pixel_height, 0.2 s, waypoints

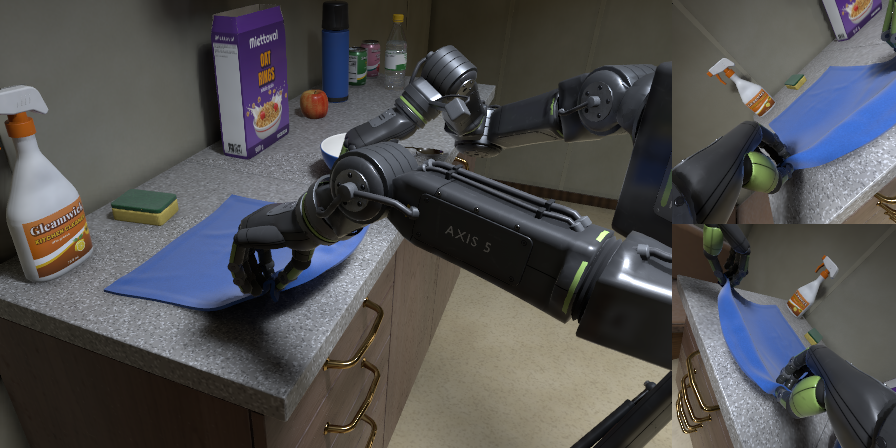R 44 379 772, -13 99 -2, -98 -13 -17, 0, tips 16 44 121, 21 60 124, 4 59 124, -12 56 122, -28 58 109. L -71 378 532, -15 98 10, 82 19 -54, 1, tips 16 -43 122, 20 -59 125, 4 -58 125, -12 -54 122, -28 -56 109. Camera 453, 0 49 87, 100 0 0

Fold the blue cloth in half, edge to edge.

R367167119499500506499t501511495i500491497m500498499r500500500l500500500 L280250120508500511499t501487495i500511496m500505498r500500500l500500500
